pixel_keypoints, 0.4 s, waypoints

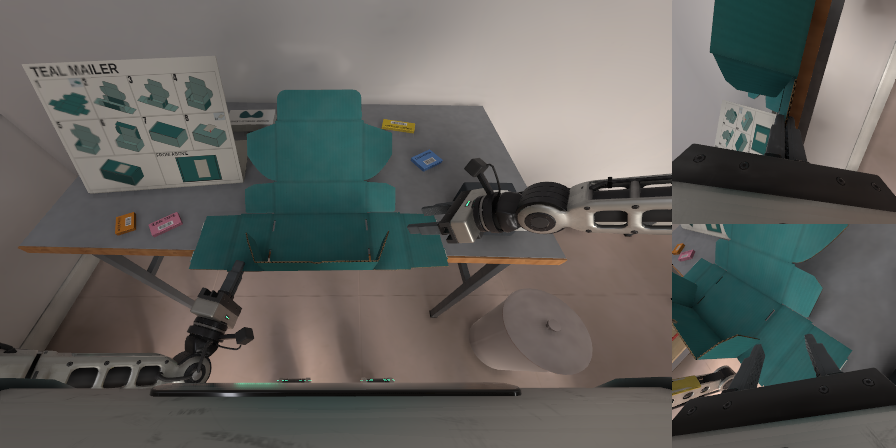R 185 -10 532, -59 7 80, 63 -58 52, 57. L -219 98 557, 23 -81 54, 0 56 83, 2. Base. Head 0 56. Camera 519, 0 -56 -83

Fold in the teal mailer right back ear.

R642484498576508499591477499 L377643500405565495403561505 B500500500
